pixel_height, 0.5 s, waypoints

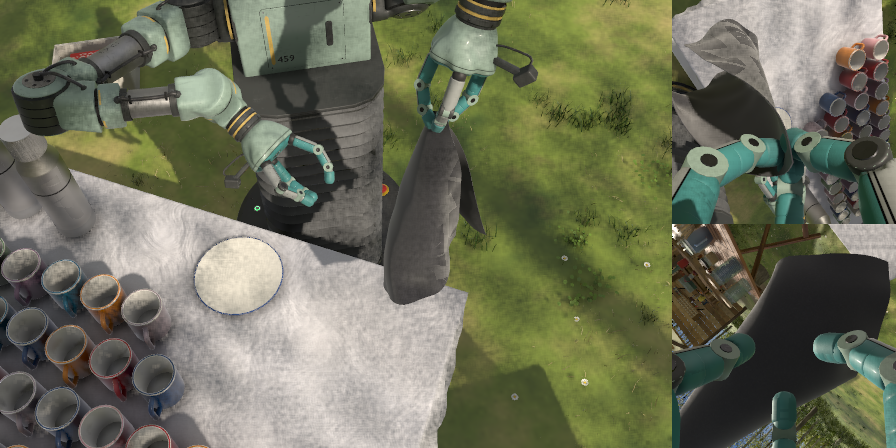R -83 951 710, 71 47 -53, 38 38 85, 45, tips 0 -30 147, 27 15 147, -27 16 147. L 108 717 646, -28 91 -32, -15 -36 -92, 0, tips 0 6 144, -1 -8 143, -8 1 144. Camera 1278, -4 83 56, 100 5 0

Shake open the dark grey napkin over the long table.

R313189327500500500501t500500500i500500500m500500500 L437121561500500500529t500479485i478521475m531512475
